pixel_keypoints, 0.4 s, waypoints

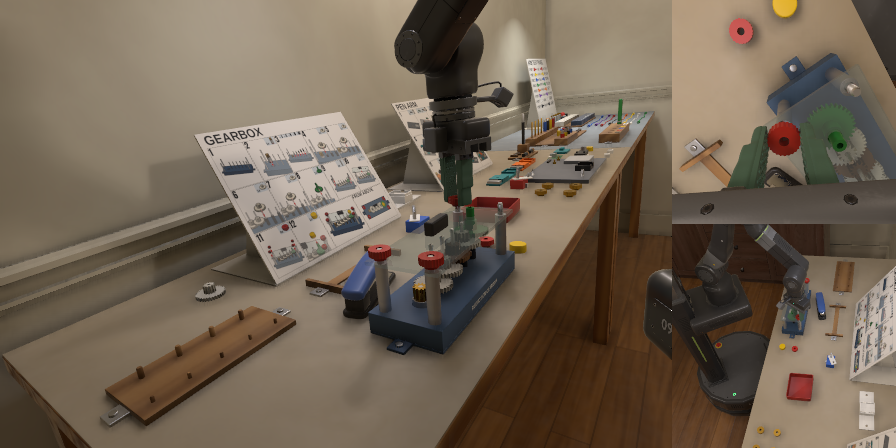R 196 -45 670, 13 95 28, 36 22 -91, 26. Base. Camera 287, -12 -95 -28

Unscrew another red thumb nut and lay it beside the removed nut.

R616341500608455476631453525 B500500500
